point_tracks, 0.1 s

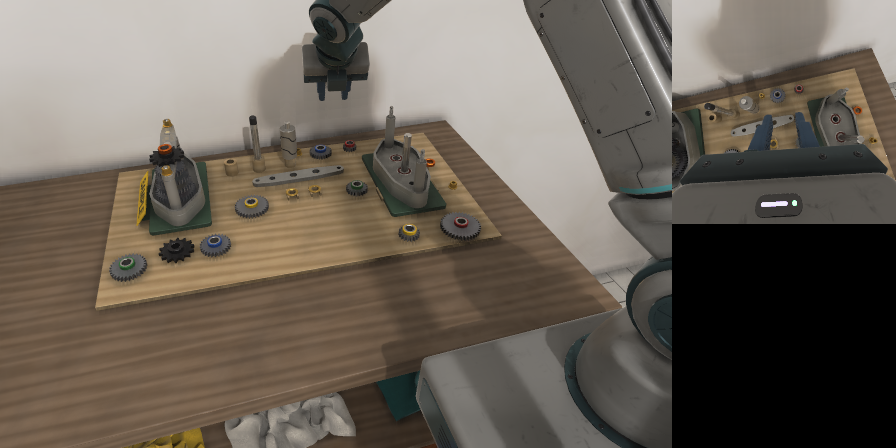R -5 -250 927, -4 27 96, 100 -6 6, 32. Base. Camera 613, -1 -77 -64
0: (335.0, 53.2, 0.812)
1: (318.5, 92.2, 0.925)
2: (345.8, 91.0, 0.929)
base: (0.000, 0.000, 0.000)

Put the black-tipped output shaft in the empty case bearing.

0: (303.5, 48.6, 0.821)
1: (288.6, 89.9, 0.932)
2: (315.6, 87.7, 0.938)
